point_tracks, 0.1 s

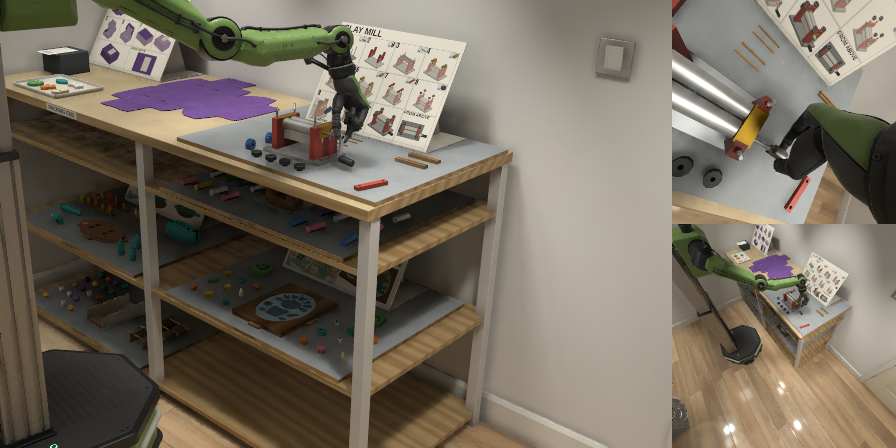R 14 -210 1984, -22 96 -18, 65 28 71, 4, tips 15 33 124, 17 60 126, 6 44 67, -10 40 59. Base. Camera 652, 3 -92 -38
0: (351.8, 87.3, 2.005)
1: (337.7, 132.7, 1.976)
2: (344.3, 136.2, 1.993)
3: (0.015, 0.033, 0.124)
4: (0.017, 0.060, 0.126)
5: (0.006, 0.044, 0.067)
6: (-0.010, 0.040, 0.059)
base: (0.000, 0.000, 0.000)

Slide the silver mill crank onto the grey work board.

0: (351.0, 89.6, 1.986)
1: (339.0, 136.9, 1.962)
2: (345.2, 139.4, 1.975)
3: (0.016, 0.049, 0.118)
4: (0.019, 0.043, 0.119)
5: (0.006, 0.044, 0.065)
6: (-0.010, 0.041, 0.058)
